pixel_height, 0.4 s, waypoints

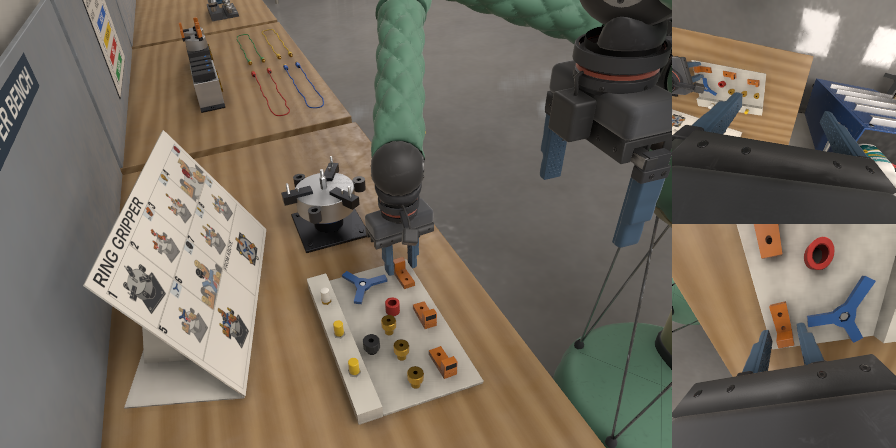R 55 652 715, 0 100 1, -94 0 -34, 36. L 216 311 418, 0 100 0, 24 0 -97, 110. Camera 686, -6 61 79, 99 10 0

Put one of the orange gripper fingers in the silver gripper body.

R400268020500499500500 L585196376500500500500
